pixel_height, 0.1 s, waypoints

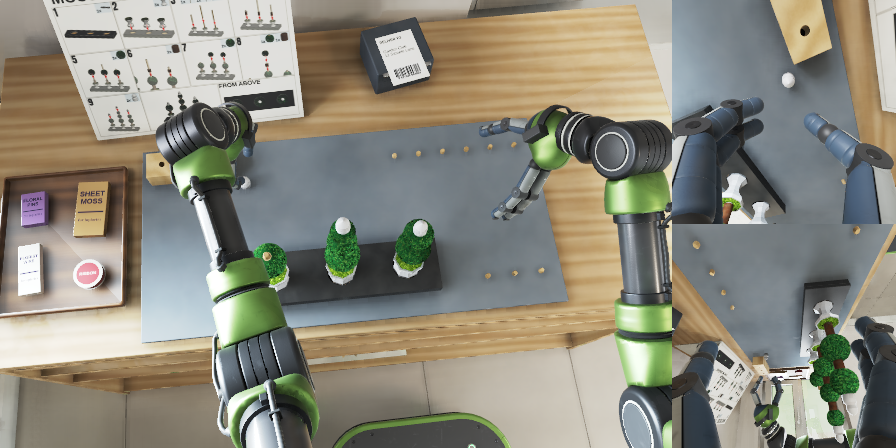R 252 876 395, -50 86 -5, 11 0 -99, 126, tips 0 -74 145, 12 73 146, -12 73 147. L -173 954 445, 0 100 -1, 39 1 92, 38, tips 0 28 145, 12 -27 147, -12 -27 147. Camera 1082, -1 94 33, 100 1 0

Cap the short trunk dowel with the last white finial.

R495170206500501500499t500501500i500500500m500500500 L238169074501497501501t500500500i500499500m500500500
